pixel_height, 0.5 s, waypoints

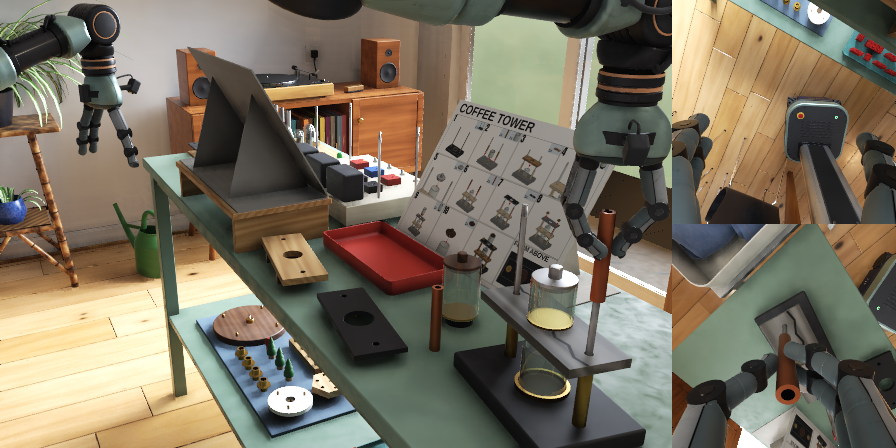R 282 272 661, 0 100 0, -99 0 17, 4, tips 0 -12 145, 12 8 146, -12 10 147. L -429 331 1254, 0 100 0, 77 0 -63, 126, tips 0 75 145, 12 -74 147, -12 -74 147. Base. Camera 525, 0 36 93, 100 0 0

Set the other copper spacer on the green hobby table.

R615178321500500500496t500511495i500495498m500491496 L108152194 B500500500
